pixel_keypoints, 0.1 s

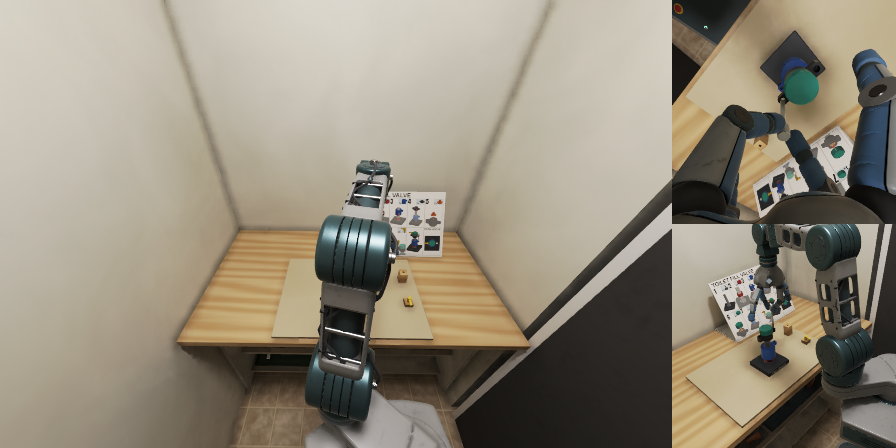R 91 86 709, 0 79 62, -1 -62 79, 8, tips 0 -12 156, 98 0 155, 0 15 156, -97 0 156. Base. Camera 755, 0 -80 -60

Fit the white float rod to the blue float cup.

R531497506528544511527538500t500513493i500500500m500479487r499500499 B500500500
